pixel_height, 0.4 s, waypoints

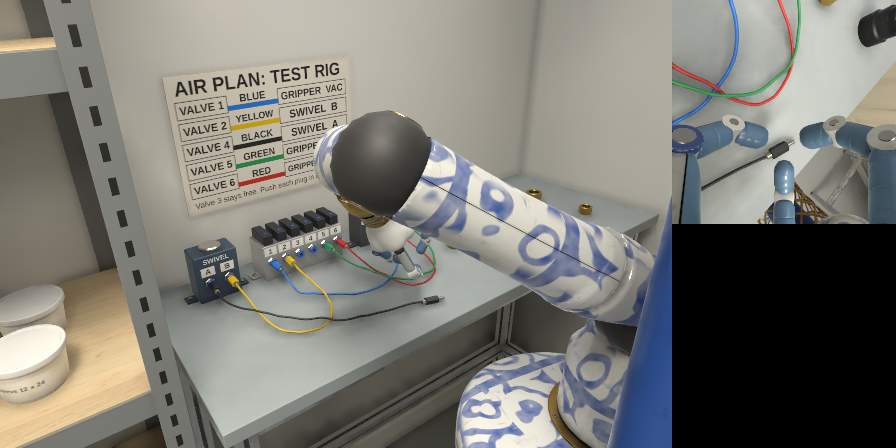R 129 456 813, 48 82 33, 81 -27 -51, 31, tips 0 -23 133, 20 11 132, -20 12 133. Base. Camera 532, -2 41 91, 100 5 0

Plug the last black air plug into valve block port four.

R417284050498517497501i500500500m500500500 B500500500
